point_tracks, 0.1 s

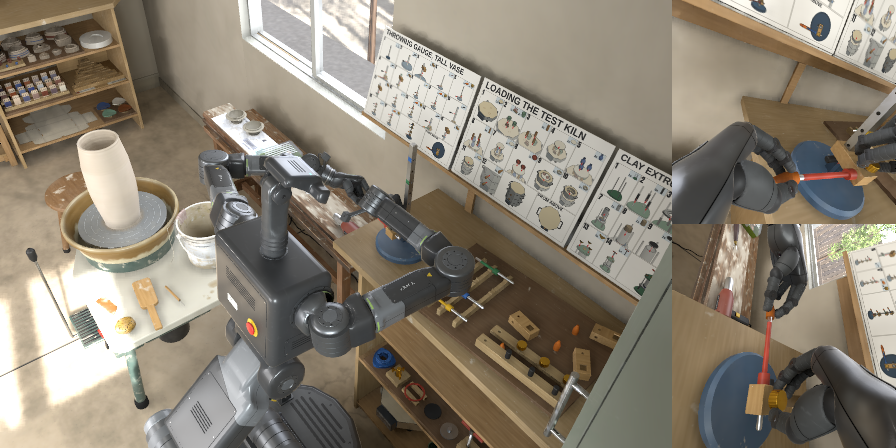R 175 0 1791, 45 65 62, -5 -67 74, 18, tips 15 30 124, 24 64 125, 7 63 125, -10 42 57, -22 42 51. L 95 -66 1907, 47 86 -20, -84 37 -40, 8, tips 15 -35 125, 23 -57 125, 6 -60 125, -10 -43 56, -22 -42 51. Base. Camera 1315, 0 -74 -67
0: (376.4, 196.6, 1.717)
1: (393.2, 227.3, 1.777)
2: (391.6, 219.0, 1.805)
3: (0.015, 0.030, 0.124)
4: (0.024, 0.064, 0.125)
5: (0.007, 0.063, 0.125)
6: (-0.010, 0.042, 0.057)
7: (-0.022, 0.042, 0.051)
10: (346.7, 171.4, 1.931)
11: (360.7, 204.1, 1.902)
12: (367.8, 201.0, 1.913)
13: (0.015, -0.035, 0.125)
14: (0.023, -0.057, 0.125)
15: (0.006, -0.060, 0.125)
16: (-0.010, -0.043, 0.056)
17: (-0.022, -0.042, 0.051)
base: (0.000, 0.000, 0.000)

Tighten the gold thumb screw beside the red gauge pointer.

0: (376.2, 196.3, 1.719)
1: (392.9, 225.9, 1.782)
2: (392.3, 220.7, 1.800)
3: (0.016, 0.042, 0.121)
4: (0.023, 0.059, 0.123)
5: (0.006, 0.058, 0.123)
6: (-0.010, 0.042, 0.056)
7: (-0.021, 0.042, 0.051)
10: (346.9, 171.5, 1.930)
11: (361.9, 203.7, 1.903)
12: (367.0, 201.5, 1.911)
13: (0.014, -0.044, 0.122)
14: (0.023, -0.054, 0.125)
15: (0.006, -0.054, 0.123)
16: (-0.010, -0.044, 0.056)
